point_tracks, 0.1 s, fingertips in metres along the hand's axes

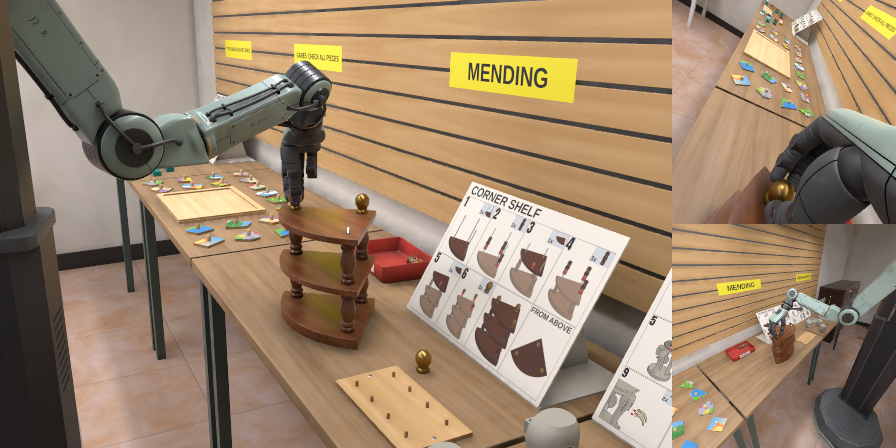R -85 -59 1340, 0 96 29, -10 -29 95, 19, tips 19 36 148, 30 74 149, 8 74 150, -13 52 67. Base. Camera 576, 0 -96 -29
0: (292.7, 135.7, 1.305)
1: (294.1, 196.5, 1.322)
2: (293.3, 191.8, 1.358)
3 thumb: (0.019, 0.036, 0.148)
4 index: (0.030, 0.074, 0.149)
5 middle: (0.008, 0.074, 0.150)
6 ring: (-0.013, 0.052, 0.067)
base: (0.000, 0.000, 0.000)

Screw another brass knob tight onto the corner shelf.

0: (292.4, 135.3, 1.305)
1: (293.2, 195.1, 1.328)
2: (294.5, 192.3, 1.351)
3 thumb: (0.022, 0.058, 0.141)
4 index: (0.029, 0.064, 0.146)
5 middle: (0.007, 0.064, 0.146)
